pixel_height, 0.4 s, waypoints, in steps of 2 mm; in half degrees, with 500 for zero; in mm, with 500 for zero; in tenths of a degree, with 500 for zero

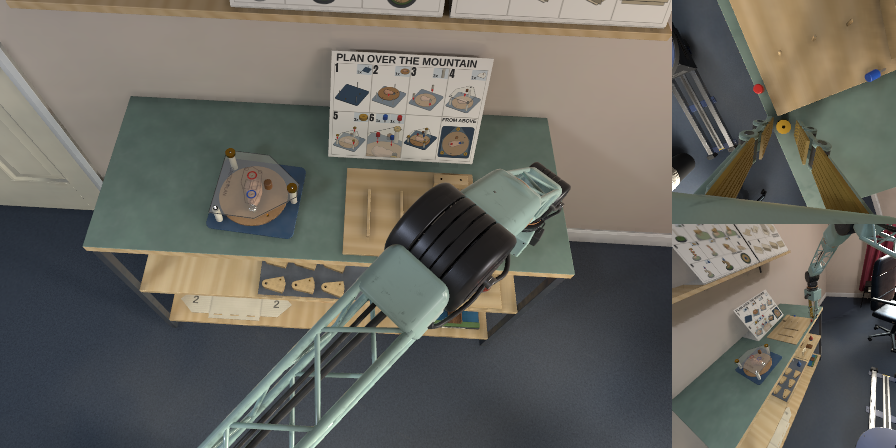R 415 1174 507, 0 100 0, 54 0 84, 43. Base. Camera 2021, 1 89 46, 100 -1 0

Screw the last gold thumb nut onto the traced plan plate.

R489257424500500500474 B500500500
